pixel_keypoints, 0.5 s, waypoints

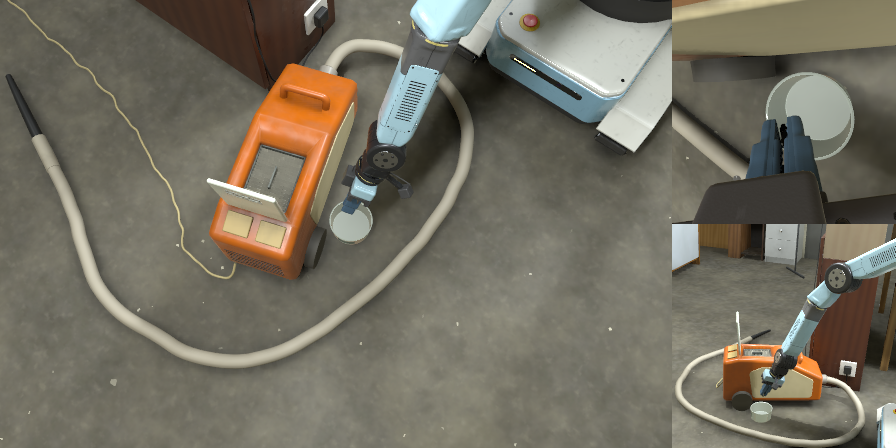R 31 -42 1440, -32 52 79, 18 -79 59, 7. Camera 1502, -3 -29 -96

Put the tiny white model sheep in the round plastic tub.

R531426500510485494514457505
